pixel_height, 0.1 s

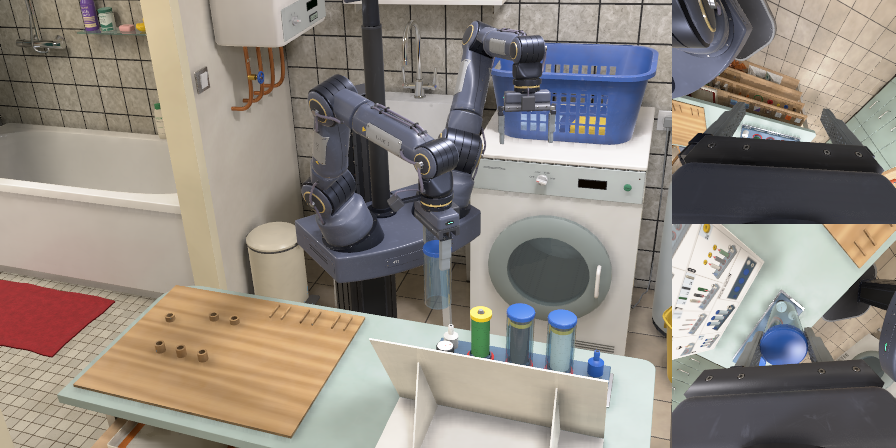R 146 830 1392, 0 100 1, -35 -1 94, 57. L 428 772 1853, -2 98 -20, 99 0 -12, 110. Base. Camera 1125, -4 47 88, 100 8 0

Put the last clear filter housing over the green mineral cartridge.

R461252304499483500491 L525138353500500500500 B500500500
